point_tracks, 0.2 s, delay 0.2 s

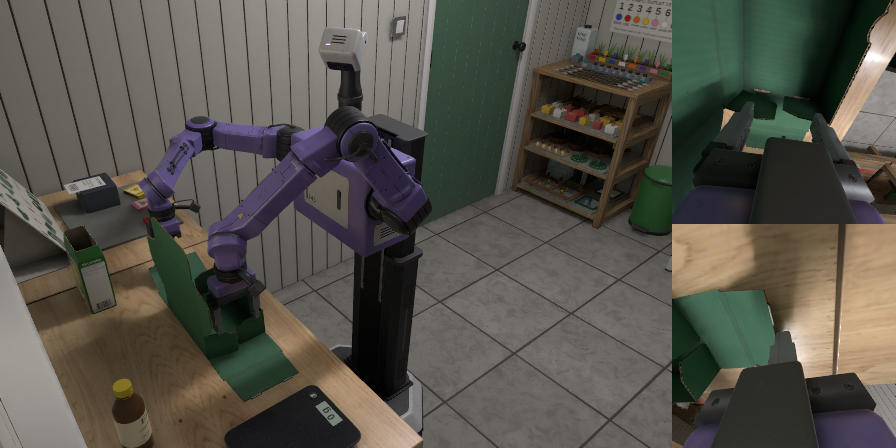R -456 91 1504, 4 89 46, -60 -35 72, 0. L -225 214 1225, -1 86 51, 80 -30 52, 82. Base. Camera 904, 1 -85 -52
0: (162.4, 217.2, 1.449)
1: (172.0, 257.1, 1.497)
2: (169.3, 254.3, 1.512)
10: (230.4, 274.8, 1.164)
11: (255.2, 309.1, 1.252)
12: (214.6, 326.8, 1.199)
base: (0.000, 0.000, 0.000)

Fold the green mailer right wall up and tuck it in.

0: (165.8, 204.9, 1.376)
1: (173.6, 244.9, 1.437)
2: (170.5, 241.2, 1.450)
10: (230.1, 278.7, 1.167)
11: (254.8, 312.2, 1.256)
12: (214.3, 330.2, 1.203)
